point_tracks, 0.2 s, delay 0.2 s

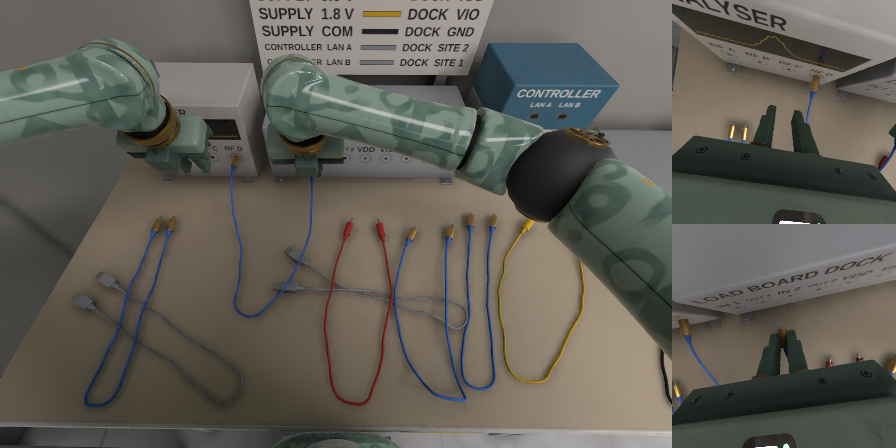R -43 -99 557, 1 23 97, 100 -1 0, 11. L -243 -102 535, -1 23 97, 100 1 1, 23. Base. Head 0 54. Camera 473, 0 -59 -80
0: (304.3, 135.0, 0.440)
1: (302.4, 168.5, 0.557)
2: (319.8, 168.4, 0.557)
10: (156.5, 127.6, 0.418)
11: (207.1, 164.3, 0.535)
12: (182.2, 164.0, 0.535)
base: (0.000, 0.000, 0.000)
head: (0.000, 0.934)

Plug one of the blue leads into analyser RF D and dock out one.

0: (292.9, 140.0, 0.464)
1: (295.9, 170.8, 0.581)
2: (306.8, 170.7, 0.581)
10: (72.3, 164.3, 0.377)
11: (147.4, 196.6, 0.494)
12: (120.5, 196.4, 0.494)
base: (0.000, 0.000, -0.001)
head: (0.000, 0.932)
